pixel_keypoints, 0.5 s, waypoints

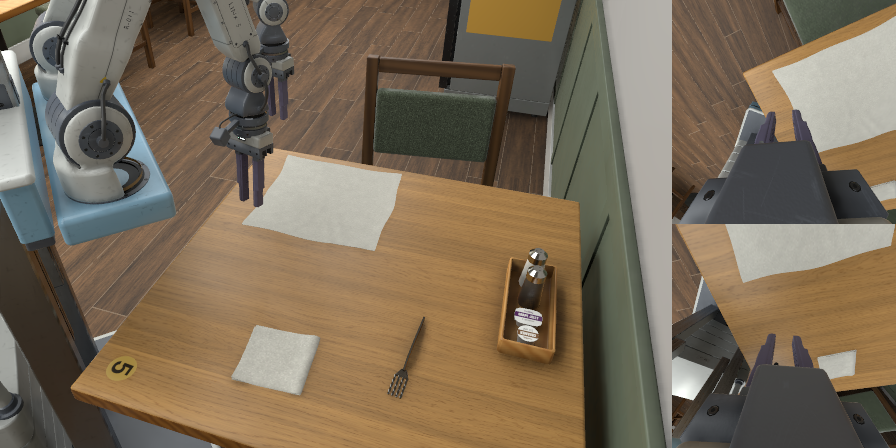R -163 -52 1072, -5 85 52, 82 34 -46, 24. L -137 -265 1322, 0 78 63, 82 36 -44, 24. Camera 778, 0 -78 -63

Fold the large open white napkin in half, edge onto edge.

R410389639401464619420469630 L449311575461377575444373568
